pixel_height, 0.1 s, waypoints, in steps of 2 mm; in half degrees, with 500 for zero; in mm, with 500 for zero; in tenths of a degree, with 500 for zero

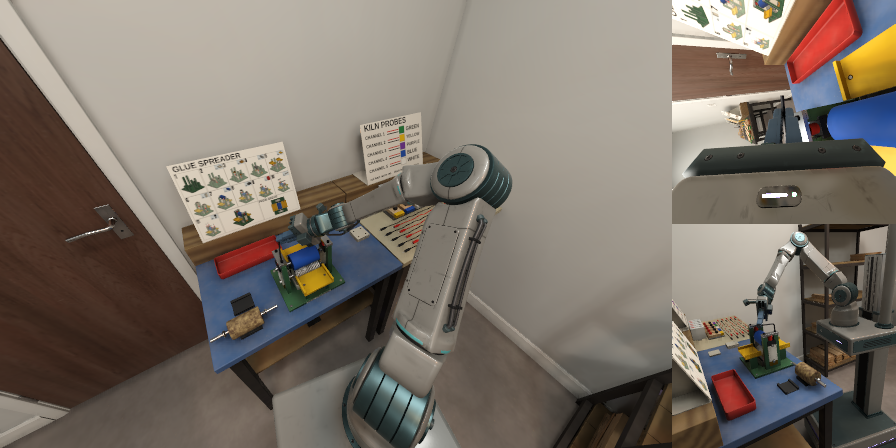R -180 526 518, -88 48 6, 48 87 11, 4. Base. Camera 1544, 0 66 75, 100 0 0

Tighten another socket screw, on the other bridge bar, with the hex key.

R285238509499521500496 B500500500
